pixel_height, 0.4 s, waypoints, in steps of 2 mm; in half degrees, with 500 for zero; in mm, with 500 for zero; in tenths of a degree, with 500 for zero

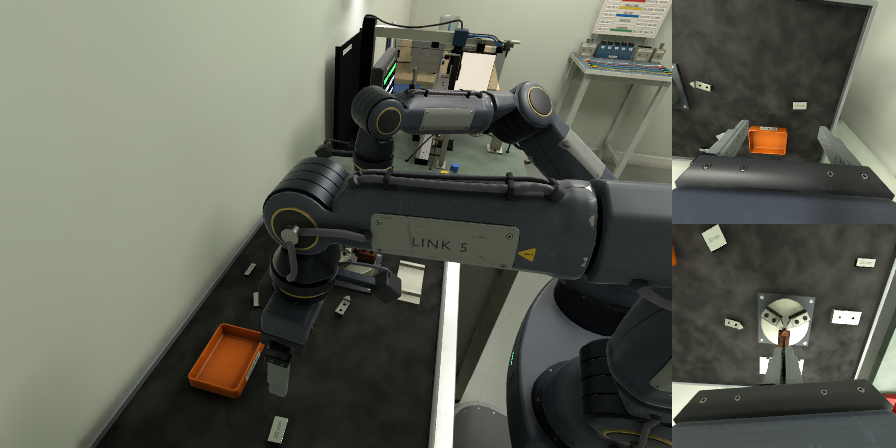R 71 441 583, 0 100 0, 12 0 99, 4. L -40 412 285, -10 99 3, -28 0 -96, 100. Base. Camera 1530, 2 60 80, 100 -3 0

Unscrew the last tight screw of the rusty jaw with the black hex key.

R365223544500602500496 L295345559500500500500 B500500500
